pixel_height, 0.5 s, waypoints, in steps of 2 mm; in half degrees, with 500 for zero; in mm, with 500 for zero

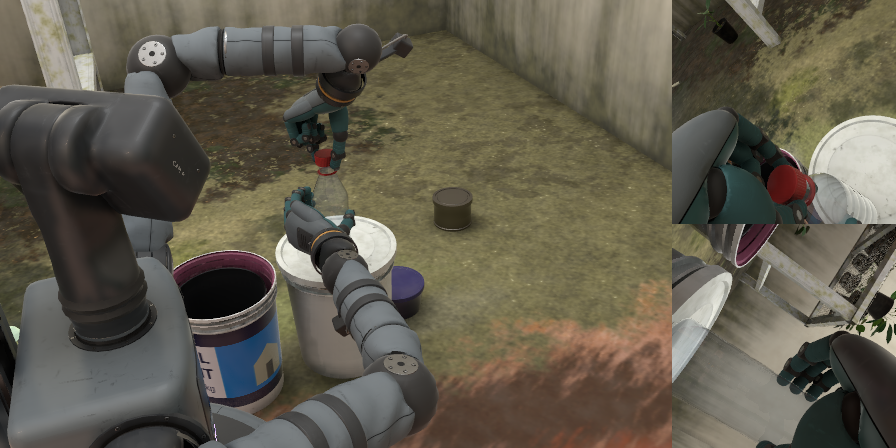R -62 589 1008, 37 9 93, -93 1 37, 51, tips 14 14 124, 20 80 125, 4 80 125, -13 80 121, -27 78 109. L -59 494 1015, 0 100 1, 68 1 -74, 14, tips 15 -28 124, 15 -69 125, 6 -45 65, -10 -42 57, -22 -41 52. Camera 927, -5 52 86, 100 9 0

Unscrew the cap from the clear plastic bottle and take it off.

R329214168500500500485t503520496i500490499m500495499r501496499l500500500 L324147224500500500486t500492499i502509498m500500499r500500500l500500499
